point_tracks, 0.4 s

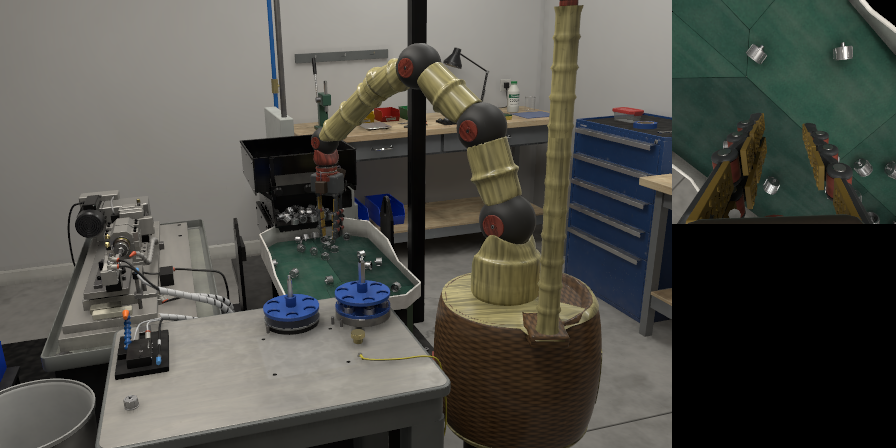R -19 20 1910, 5 96 29, -88 -10 47, 38. Base. Camera 690, -4 -95 -31
0: (326.8, 191.6, 1.875)
1: (337.2, 230.4, 1.896)
2: (320.7, 228.5, 1.924)
base: (0.000, 0.000, 0.000)

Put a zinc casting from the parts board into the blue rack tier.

0: (322.7, 198.2, 1.974)
1: (332.9, 234.6, 2.000)
2: (316.2, 233.3, 2.020)
